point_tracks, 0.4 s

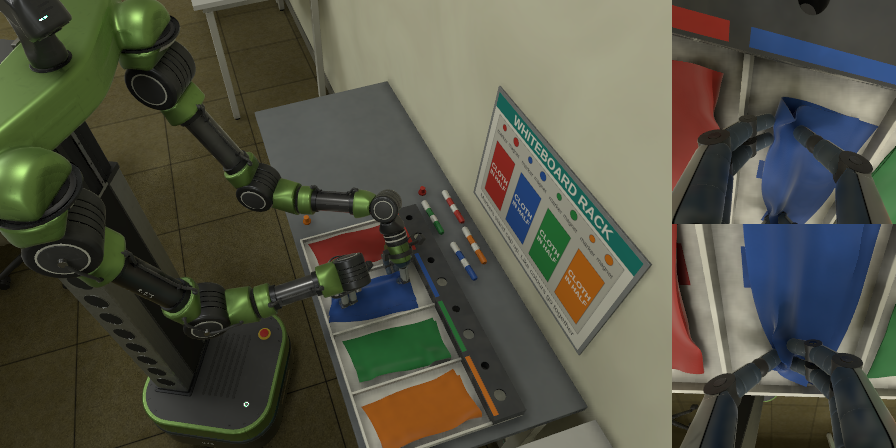R 20 200 1373, 5 62 78, 41 70 -58, 5, tips 0 -11 144, 12 11 146, -12 11 146. L 169 142 1411, 5 62 78, 41 70 -58, 21, tips 0 19 146, 12 -18 147, -12 -19 147. Base. Camera 1227, -6 -62 -78
0: (340.4, 272.0, 1.279)
1: (340.5, 292.1, 1.380)
2: (344.4, 299.4, 1.365)
3: (0.000, -0.011, 0.144)
4: (0.012, 0.011, 0.146)
5: (-0.012, 0.011, 0.146)
10: (396.9, 248.8, 1.317)
11: (398.5, 278.9, 1.400)
12: (391.6, 268.0, 1.423)
13: (0.000, 0.019, 0.146)
14: (0.012, -0.018, 0.147)
15: (-0.012, -0.019, 0.147)
base: (0.000, 0.000, 0.000)

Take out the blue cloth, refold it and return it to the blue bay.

0: (340.4, 272.0, 1.279)
1: (340.9, 292.9, 1.378)
2: (344.0, 298.6, 1.367)
3: (0.000, 0.014, 0.130)
4: (0.012, -0.009, 0.136)
5: (-0.012, -0.009, 0.136)
10: (396.9, 248.8, 1.317)
11: (397.4, 277.1, 1.404)
12: (392.7, 269.8, 1.419)
13: (0.000, 0.012, 0.146)
14: (0.012, -0.010, 0.147)
15: (-0.012, -0.011, 0.147)
